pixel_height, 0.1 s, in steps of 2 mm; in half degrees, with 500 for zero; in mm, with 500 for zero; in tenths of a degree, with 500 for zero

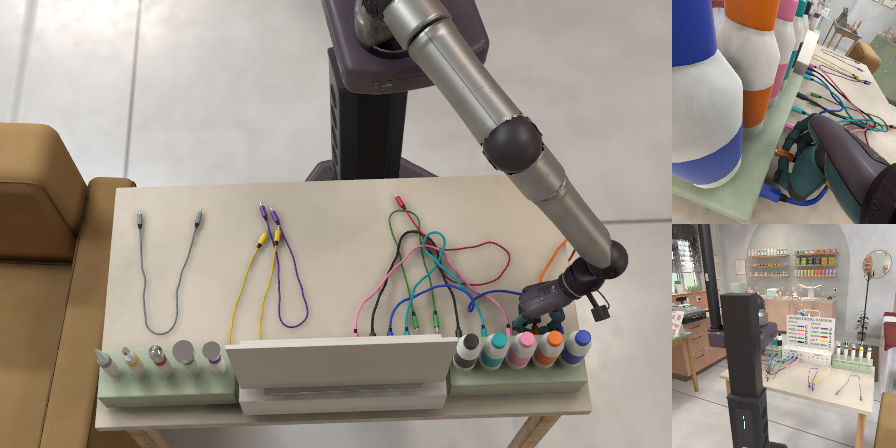R 383 1751 611, 1 95 -32, -100 0 -2, 1, tips 17 35 106, 19 57 108, 6 45 63, -10 44 56, -22 42 51. Base. Camera 2581, -1 90 44, 100 1 0

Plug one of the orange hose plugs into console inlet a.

R535338416499500500499t504519489i505481486m500500500r500500499l500500500 B500500500
